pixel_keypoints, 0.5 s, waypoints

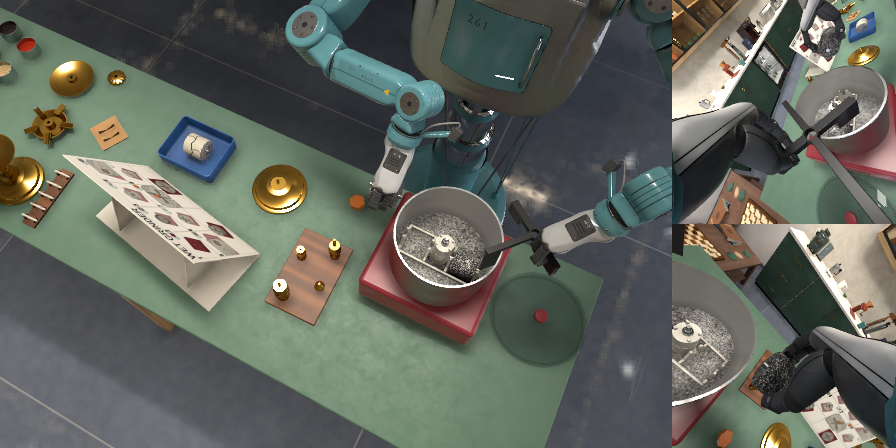R 106 -68 1155, -4 28 96, -46 85 -27, 53, tips 16 11 124, 22 79 125, 5 80 126. L 395 51 1049, 2 41 91, 95 -30 11, 8, tips 15 -35 125, 20 -59 125, 3 -58 125. Base. Camera 1360, -2 -40 -92

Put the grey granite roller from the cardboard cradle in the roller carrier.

R558415499556431497543466501t502528495i499483497m499490498 L731500500712536499703541500t502475490i500514495m501510495 B500581498
